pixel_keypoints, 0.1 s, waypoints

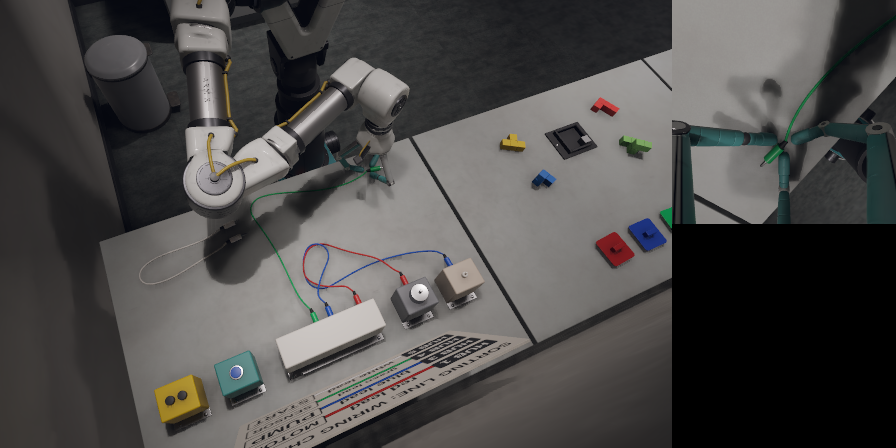R 80 -124 1095, -5 43 90, -49 -79 35, 20, tips 0 -16 167, 15 9 168, -14 8 168. Base. Camera 910, 5 -43 -90

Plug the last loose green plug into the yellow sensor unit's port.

R536386502533435503527420501t500504501i496497500m504497500 B500500500
